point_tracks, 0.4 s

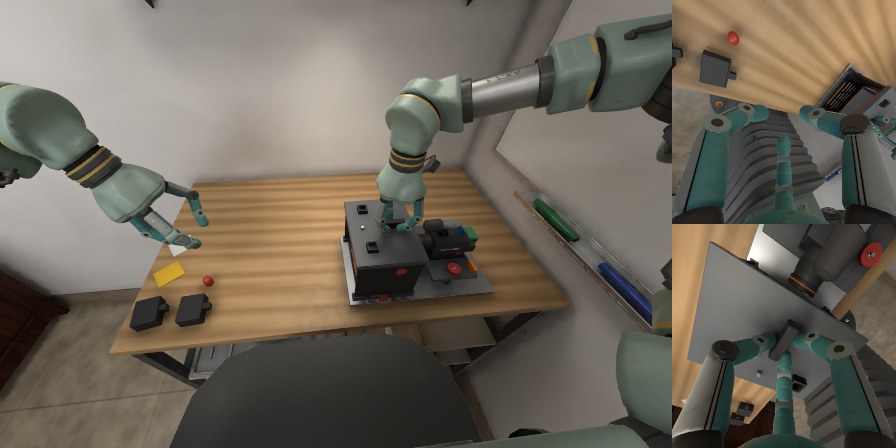R 123 -1 538, 0 70 72, 10 71 -69, 20, tips 0 -20 147, 17 10 147, -12 8 149. L -270 18 456, 42 60 68, 36 -80 48, 42, tips 0 29 146, 25 -14 146, -25 -15 147. Base. Head -6 46. Camera 1342, 0 -70 -72
0: (401.4, 177.2, 0.452)
1: (388.4, 216.3, 0.552)
2: (393.2, 229.1, 0.524)
3: (0.000, -0.020, 0.147)
4: (0.017, 0.010, 0.147)
5: (-0.012, 0.008, 0.149)
10: (125.7, 188.0, 0.374)
11: (200.5, 219.7, 0.471)
12: (179.2, 246.8, 0.441)
13: (0.000, 0.029, 0.146)
14: (0.025, -0.014, 0.146)
15: (-0.025, -0.015, 0.147)
base: (0.000, 0.000, 0.000)
head: (-0.100, 0.798)

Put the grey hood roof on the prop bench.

0: (402.3, 177.5, 0.454)
1: (390.5, 219.2, 0.547)
2: (393.1, 226.3, 0.532)
3: (0.000, 0.004, 0.134)
4: (-0.011, -0.006, 0.128)
5: (0.019, -0.012, 0.124)
10: (126.4, 187.7, 0.374)
11: (201.0, 219.4, 0.471)
12: (179.6, 246.6, 0.441)
13: (0.000, 0.030, 0.146)
base: (0.000, 0.000, -0.001)
